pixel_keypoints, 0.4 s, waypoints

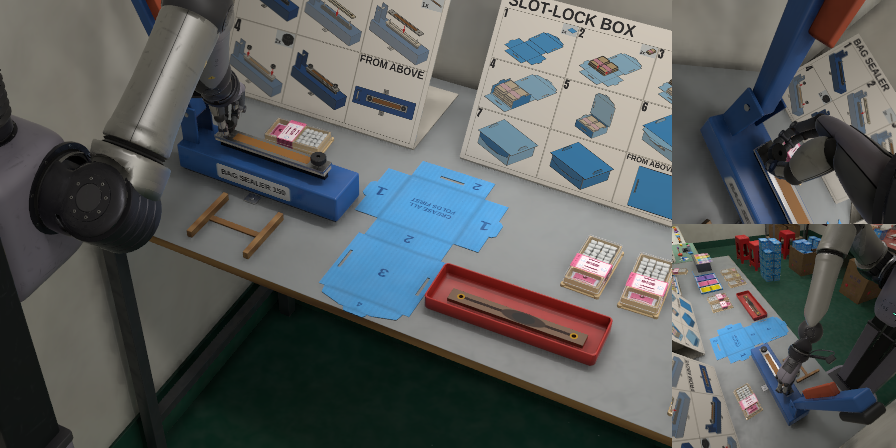R -186 -167 1908, 3 75 67, 18 -66 73, 18, tips 12 24 104, 20 55 105, 4 55 105, -8 36 47. Camera 1239, -3 -75 -67

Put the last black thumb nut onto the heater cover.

R384265501387359504395347497t502521493i498488496m500491496r500499501
